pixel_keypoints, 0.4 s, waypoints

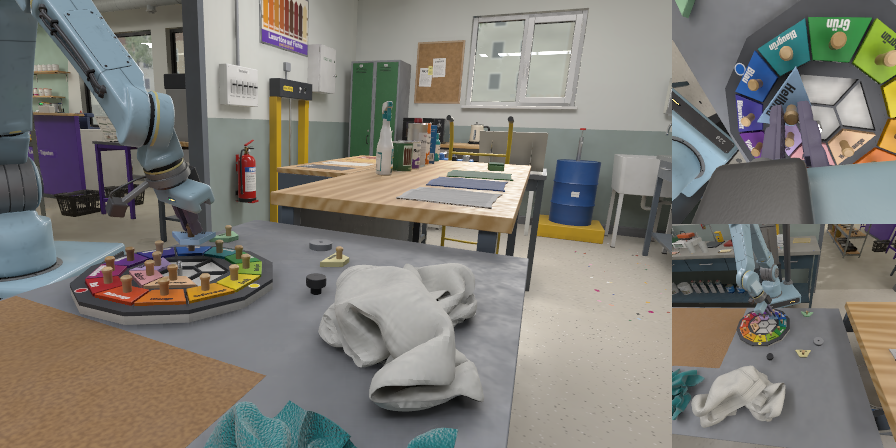R -257 0 750, 14 81 57, 80 24 -55, 14. Base. Camera 268, 3 -97 -23

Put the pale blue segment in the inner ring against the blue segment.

R324432503344518500354524505 B500500500
